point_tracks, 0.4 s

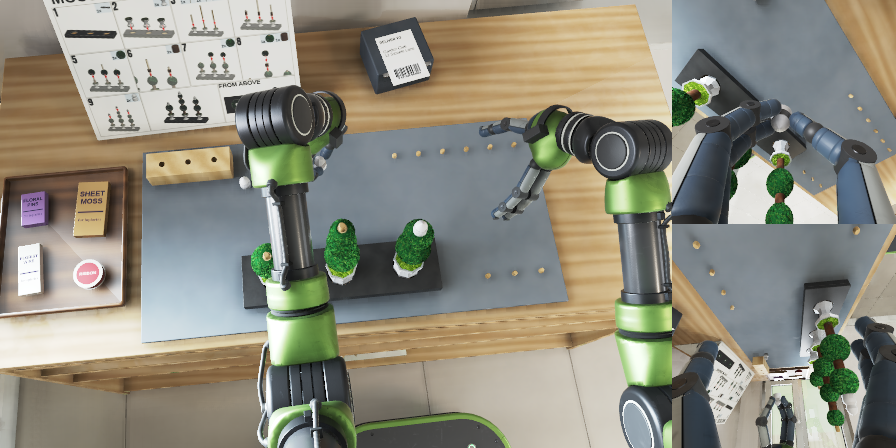R 257 -86 956, -50 34 80, 11 94 -33, 126, tips 0 -74 145, 12 73 146, -12 73 147. L -26 -104 946, 0 32 95, 67 -70 24, 9, tips 0 13 144, 12 -11 146, -12 -15 146. Camera 1082, -1 -33 -94
0: (553.8, 135.8, 0.860)
1: (486.2, 129.5, 0.980)
2: (503.9, 212.0, 0.932)
3: (0.000, -0.074, 0.145)
4: (0.012, 0.073, 0.146)
5: (-0.012, 0.073, 0.147)
10: (316.6, 121.0, 0.832)
11: (325.0, 151.2, 0.949)
12: (312.5, 163.8, 0.942)
13: (0.000, 0.013, 0.144)
14: (0.012, -0.011, 0.146)
15: (-0.012, -0.015, 0.146)

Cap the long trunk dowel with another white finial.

0: (553.9, 135.9, 0.859)
1: (486.3, 129.7, 0.980)
2: (503.9, 212.0, 0.931)
3: (0.000, -0.073, 0.146)
5: (-0.012, 0.073, 0.146)
10: (325.3, 127.8, 0.740)
11: (329.9, 164.2, 0.855)
12: (321.2, 174.1, 0.850)
13: (0.000, 0.007, 0.142)
14: (0.012, -0.007, 0.145)
15: (-0.012, -0.009, 0.144)
